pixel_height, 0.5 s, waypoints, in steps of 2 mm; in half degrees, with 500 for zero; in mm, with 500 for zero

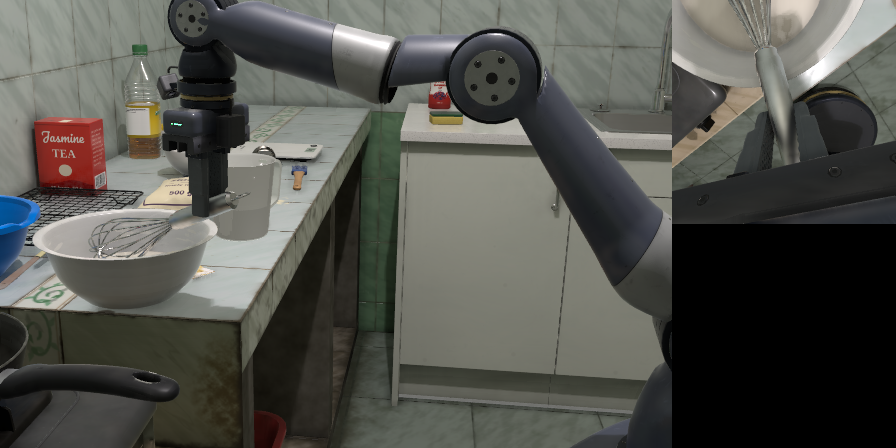R -154 250 949, -2 100 1, 49 0 87, 22. Camera 1283, 0 28 96, 100 -1 0

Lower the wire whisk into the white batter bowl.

R204211511500500500480
